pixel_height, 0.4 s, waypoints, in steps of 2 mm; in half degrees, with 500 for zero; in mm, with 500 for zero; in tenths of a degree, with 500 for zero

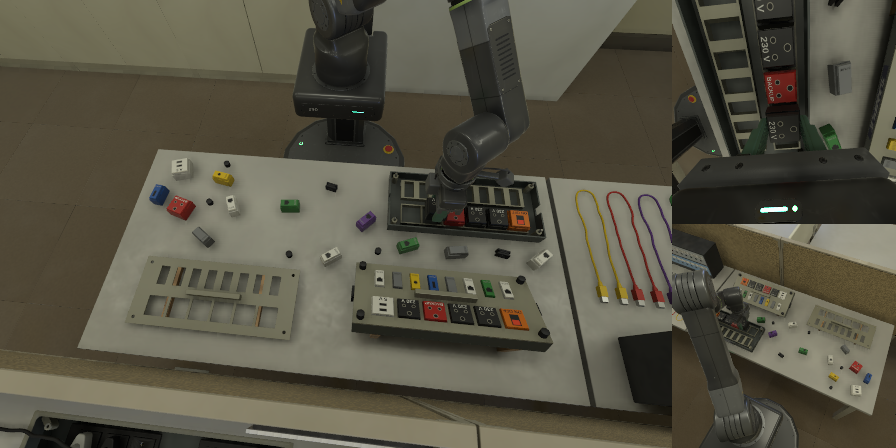R 218 650 338, 1 100 0, -10 0 -100, 44. Base. Camera 1430, -2 91 42, 100 2 0

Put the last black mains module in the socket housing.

R436206389500500500488 B501500500
